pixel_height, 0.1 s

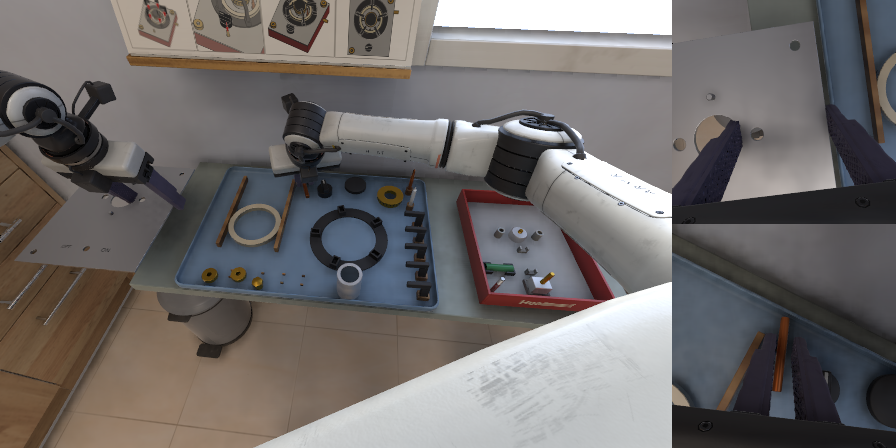R -74 489 516, -11 87 48, 97 0 23, 16. L -351 429 394, 3 95 31, 100 0 -10, 81. Base. Head -20 52. Camera 518, 0 79 62, 100 0 0

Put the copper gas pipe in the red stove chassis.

R304179024500500500499 L155199091500500501490 B500500500 E500500
